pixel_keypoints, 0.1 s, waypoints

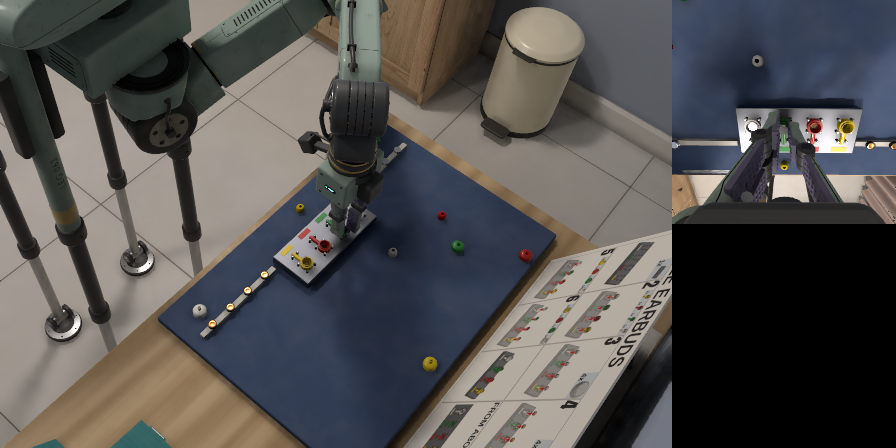R 9 -3 1162, -8 57 82, -63 61 -48, 9. Base. Camera 1006, 8 -57 -82

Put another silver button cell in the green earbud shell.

R513420500513484502497506498 B500500500
